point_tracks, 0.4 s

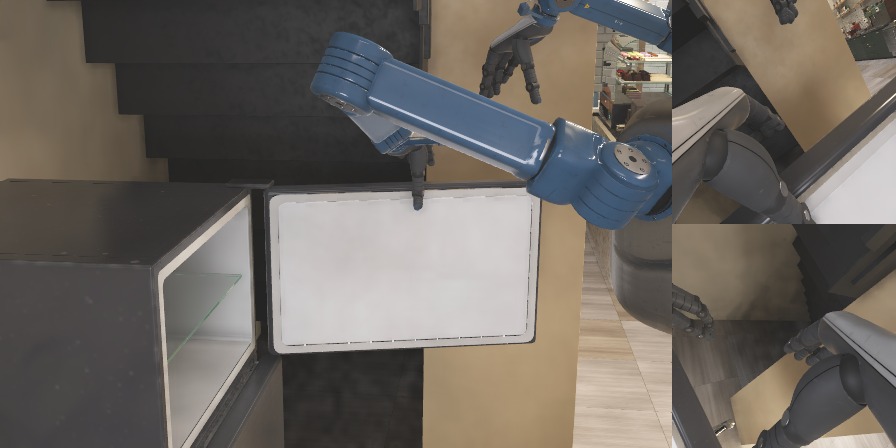R 419 -313 2205, 1 97 25, -58 -20 79, 136, tips 21 -15 175, 30 148 177, 6 149 178, -18 150 173, -40 147 146. L 206 -104 2181, 21 74 64, -20 67 -71, 136, tips 21 14 175, 30 -147 178, 5 -149 178, -18 -150 173, -39 -142 148. Camera 1945, -1 -97 -25
0: (510.6, 42.3, 2.175)
1: (533.4, 95.8, 2.144)
2: (485.7, 90.3, 2.267)
3: (0.021, -0.015, 0.175)
4: (0.030, 0.148, 0.177)
5: (0.006, 0.149, 0.178)
6: (-0.018, 0.150, 0.173)
7: (-0.040, 0.147, 0.146)
10: (413.7, 139.2, 2.105)
11: (417.0, 200.9, 2.126)
12: (425.9, 159.0, 2.237)
13: (0.021, 0.014, 0.175)
14: (0.030, -0.147, 0.178)
15: (0.005, -0.149, 0.178)
16: (-0.018, -0.150, 0.173)
17: (-0.039, -0.142, 0.148)

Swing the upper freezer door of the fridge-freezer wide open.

0: (510.6, 42.3, 2.175)
1: (533.3, 95.8, 2.144)
2: (485.7, 90.4, 2.267)
10: (413.4, 139.1, 2.107)
11: (416.7, 200.7, 2.129)
12: (425.3, 158.4, 2.239)
13: (0.020, 0.015, 0.175)
14: (0.030, -0.149, 0.177)
16: (-0.018, -0.149, 0.173)
17: (-0.040, -0.147, 0.146)
